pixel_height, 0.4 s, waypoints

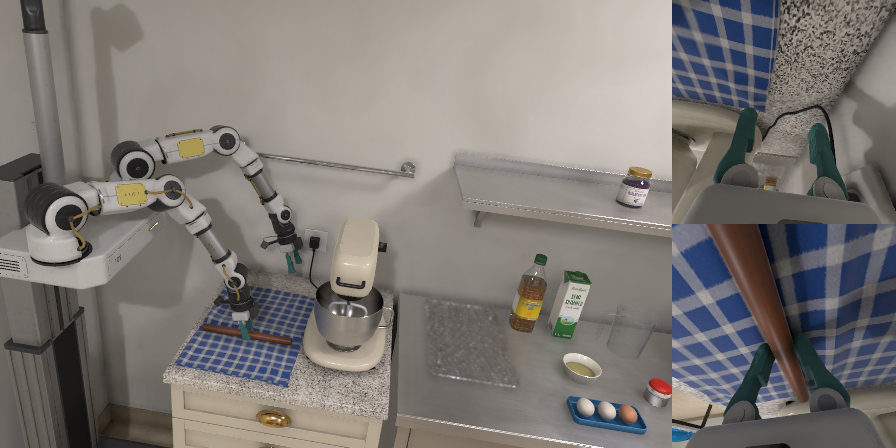R -171 983 1284, 20 98 -3, 14 0 99, 22. L -54 904 1580, 33 94 -9, 27 0 96, 58. Camera 1005, 4 42 91, 99 -10 0

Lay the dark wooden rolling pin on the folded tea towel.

R247331021500500500510 L294264101
